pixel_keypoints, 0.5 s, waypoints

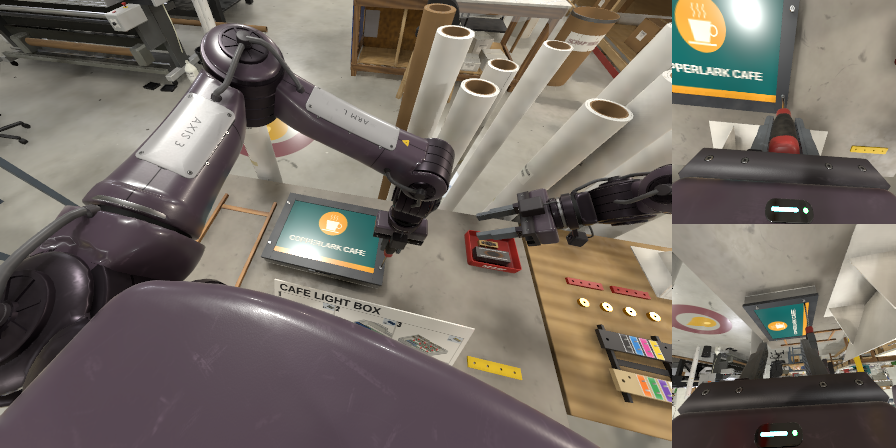R 350 4 532, -67 20 71, -31 80 -51, 47. L 145 61 592, 0 54 84, 97 19 -12, 29. Base. Head 23 57. Camera 1627, 0 -54 -84

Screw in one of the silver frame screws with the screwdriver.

R713484499645485499645518499 L565495502556529513551536490 B500500500
